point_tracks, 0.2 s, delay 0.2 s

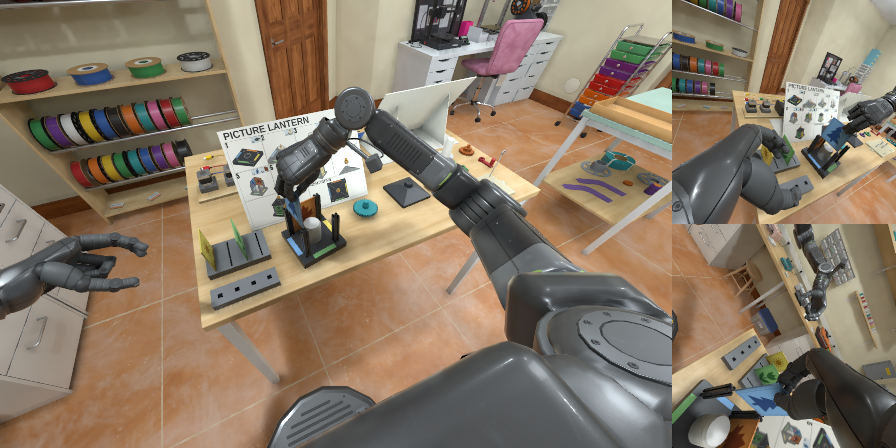R -94 -67 561, -28 44 85, -80 39 -46, 0, tips 15 41 124, 23 54 125, 6 54 125, -10 43 56, -22 42 50. L -338 69 414, 78 20 59, 30 71 -63, 50, tips 15 -15 124, 24 -79 126, 6 -80 125, -10 -40 67, -22 -39 60. Base. Head -23 48. Camera 1466, 0 -67 -75
0: (302.4, 158.0, 0.458)
1: (297.4, 191.8, 0.565)
2: (289.7, 194.8, 0.556)
3: (0.015, 0.041, 0.124)
4: (0.023, 0.054, 0.125)
5: (0.006, 0.054, 0.125)
6: (-0.010, 0.043, 0.056)
7: (-0.022, 0.042, 0.050)
10: (22.6, 255.5, 0.343)
11: (127.4, 282.2, 0.392)
12: (136.7, 247.8, 0.436)
13: (0.015, -0.015, 0.124)
14: (0.024, -0.079, 0.126)
15: (0.006, -0.080, 0.125)
16: (-0.010, -0.040, 0.067)
17: (-0.022, -0.039, 0.060)
base: (0.000, 0.000, 0.000)
head: (-0.393, 0.840)

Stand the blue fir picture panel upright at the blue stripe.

0: (303.0, 161.3, 0.464)
1: (298.0, 194.2, 0.571)
2: (290.3, 197.2, 0.561)
3: (0.018, 0.058, 0.117)
4: (0.021, 0.045, 0.121)
5: (0.006, 0.045, 0.120)
7: (-0.021, 0.041, 0.051)
10: (22.6, 255.5, 0.343)
11: (127.4, 282.2, 0.392)
12: (136.7, 247.7, 0.436)
13: (0.015, -0.014, 0.124)
15: (0.006, -0.079, 0.124)
17: (-0.021, -0.039, 0.060)
